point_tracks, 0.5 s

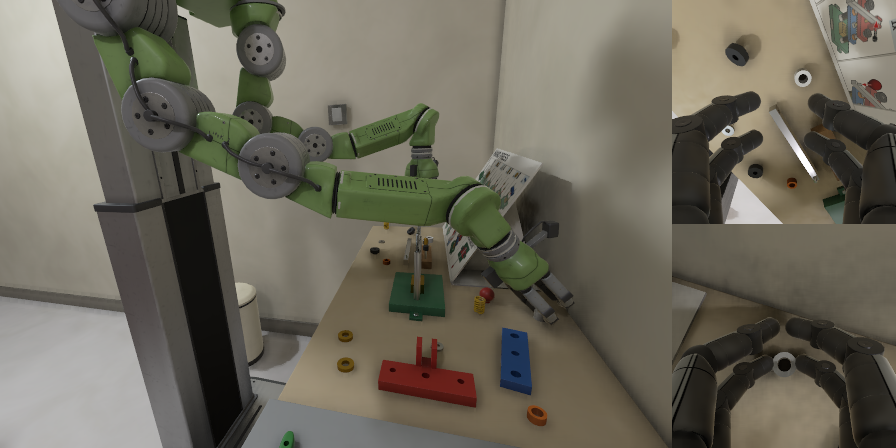R 378 144 558, 68 68 25, 7 28 -96, 4, tips 18 -10 144, 18 9 144, -18 17 146, -18 -17 146. L 255 -47 947, 6 96 28, 70 16 -70, 37, tips 19 26 146, 18 -27 147, -18 -26 147, -18 26 146. Base. Camera 345, -6 -96 -28
0: (511.1, 259.6, 0.528)
1: (543.0, 300.3, 0.569)
2: (552.6, 307.4, 0.547)
3: (0.018, -0.010, 0.144)
4: (0.018, 0.009, 0.144)
5: (-0.018, 0.017, 0.146)
6: (-0.018, -0.017, 0.146)
10: (420.3, 167.2, 0.914)
11: (428.1, 208.6, 0.927)
12: (411.3, 206.1, 0.967)
13: (0.019, 0.026, 0.146)
14: (0.018, -0.027, 0.147)
15: (-0.018, -0.026, 0.147)
16: (-0.018, 0.026, 0.146)
base: (0.000, 0.000, 0.000)

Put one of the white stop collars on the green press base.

0: (511.7, 252.7, 0.525)
1: (544.5, 294.6, 0.565)
2: (552.7, 300.4, 0.546)
3: (0.018, -0.002, 0.141)
4: (0.018, 0.000, 0.140)
5: (-0.018, -0.002, 0.139)
6: (-0.018, 0.002, 0.139)
10: (420.3, 167.2, 0.914)
11: (428.0, 208.5, 0.927)
12: (411.4, 206.1, 0.967)
